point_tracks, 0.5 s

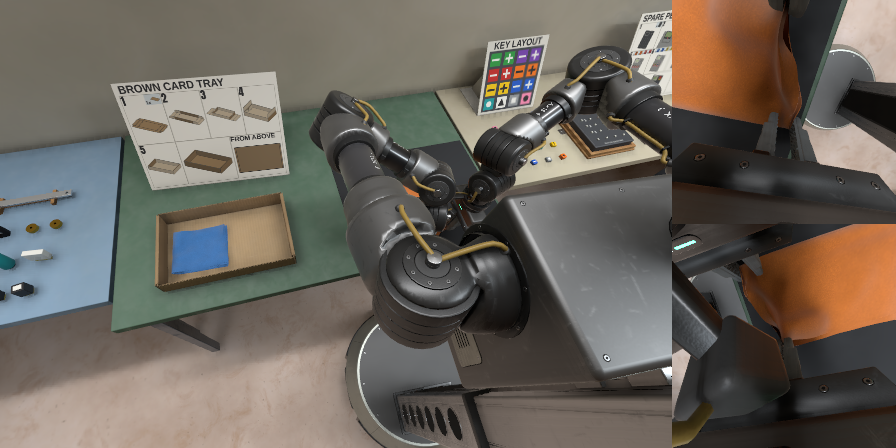R 321 2 885, -12 46 88, -24 -87 43, 2. L 222 68 898, 7 43 90, 29 85 -43, 18. Base. Camera 1606, 4 -48 -88
0: (470.8, 201.4, 0.780)
1: (451.2, 227.2, 0.880)
2: (448.1, 220.3, 0.890)
10: (420.5, 229.5, 0.790)
11: (415.8, 252.9, 0.890)
12: (410.5, 241.1, 0.906)
base: (0.000, 0.000, 0.000)

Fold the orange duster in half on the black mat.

0: (470.7, 201.3, 0.780)
1: (451.2, 227.3, 0.880)
2: (447.9, 220.0, 0.890)
10: (418.8, 227.6, 0.795)
11: (413.3, 248.6, 0.898)
12: (409.8, 240.8, 0.908)
